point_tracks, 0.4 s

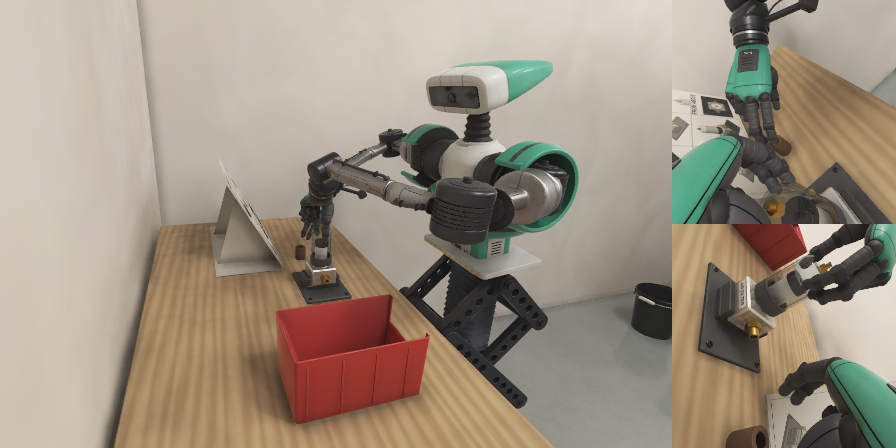R -80 25 1209, -43 88 22, -19 15 -97, 77, tips 15 1 124, 24 93 125, 6 93 125, -10 40 66, -21 39 59. L -36 26 1014, -4 95 32, 20 32 -93, 46, tips 16 -14 125, 24 -74 125, 6 -75 125, -10 -43 56, -22 -42 51. Base. Camera 511, 4 -94 -33
0: (325.7, 196.8, 1.183)
1: (313.1, 228.6, 1.256)
2: (305.2, 233.8, 1.162)
3: (0.015, 0.001, 0.124)
4: (0.024, 0.093, 0.125)
5: (0.006, 0.093, 0.125)
6: (-0.010, 0.040, 0.066)
7: (-0.021, 0.039, 0.059)
10: (322.5, 188.4, 0.975)
11: (323.4, 237.6, 0.983)
12: (319.2, 228.8, 1.045)
13: (0.016, -0.014, 0.125)
14: (0.024, -0.074, 0.125)
15: (0.006, -0.075, 0.125)
16: (-0.010, -0.043, 0.056)
17: (-0.022, -0.042, 0.051)
base: (0.000, 0.000, 0.000)

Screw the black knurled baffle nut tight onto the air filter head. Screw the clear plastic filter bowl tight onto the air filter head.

0: (325.6, 196.9, 1.184)
1: (313.1, 228.6, 1.257)
2: (305.2, 233.8, 1.162)
3: (0.015, 0.000, 0.124)
10: (322.8, 186.4, 0.974)
11: (320.9, 234.6, 0.989)
12: (322.4, 227.8, 1.038)
13: (0.017, -0.036, 0.121)
14: (0.023, -0.064, 0.123)
15: (0.006, -0.063, 0.122)
16: (-0.010, -0.042, 0.056)
